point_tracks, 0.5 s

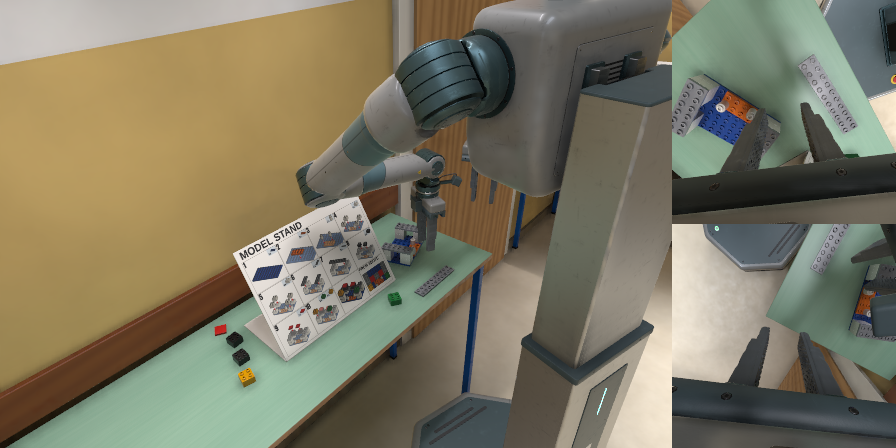R 432 -78 1301, 8 85 52, -89 -17 41, 39. L 274 54 1338, 8 85 52, 29 48 -83, 46. Base. Camera 853, -8 -85 -52
0: (485.4, 158.8, 1.239)
1: (492.1, 197.9, 1.289)
2: (471.2, 195.1, 1.314)
10: (426.1, 206.6, 1.275)
11: (430.2, 246.6, 1.311)
12: (420.2, 235.4, 1.366)
base: (0.000, 0.000, 0.000)

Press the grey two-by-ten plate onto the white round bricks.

0: (485.4, 158.8, 1.240)
1: (491.9, 197.9, 1.290)
2: (471.4, 195.1, 1.314)
10: (435.3, 228.5, 1.228)
11: (442.9, 267.9, 1.268)
12: (425.1, 258.5, 1.313)
